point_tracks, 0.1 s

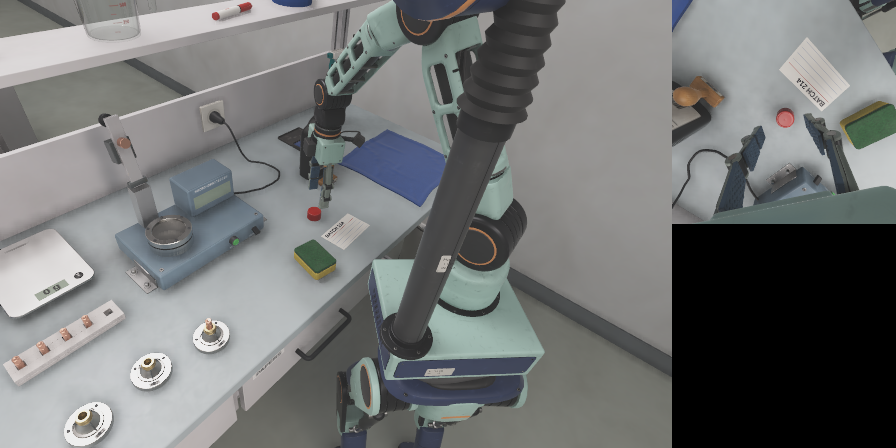R -46 -85 1073, -14 72 68, 37 68 -64, 70. Camera 743, 9 -74 -67
0: (323.1, 153.4, 0.991)
1: (312.1, 180.7, 1.102)
2: (323.6, 201.8, 1.044)

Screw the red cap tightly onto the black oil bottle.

0: (318.1, 158.3, 1.002)
1: (307.2, 186.1, 1.110)
2: (322.6, 205.8, 1.056)
